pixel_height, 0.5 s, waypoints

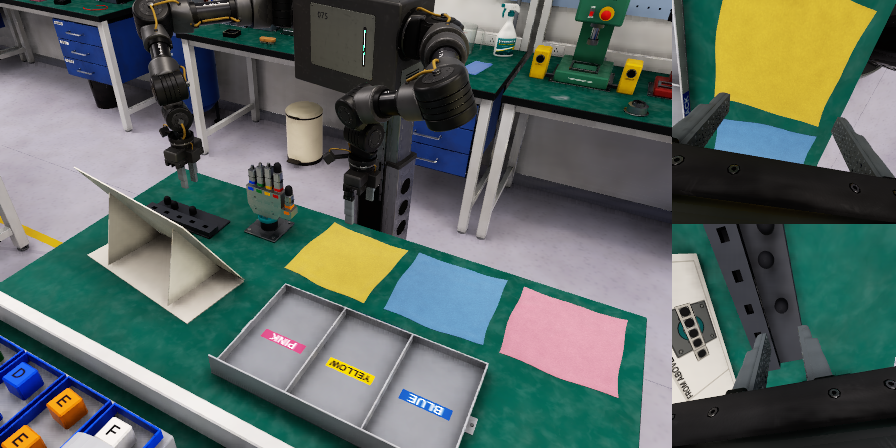R -423 797 1299, 0 100 0, 47 -1 88, 31. L 71 742 1088, 0 100 0, 47 0 88, 110. Base. Camera 924, 1 59 81, 100 -1 0

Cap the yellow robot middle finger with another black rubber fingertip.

R191207027499500500499 L359206182
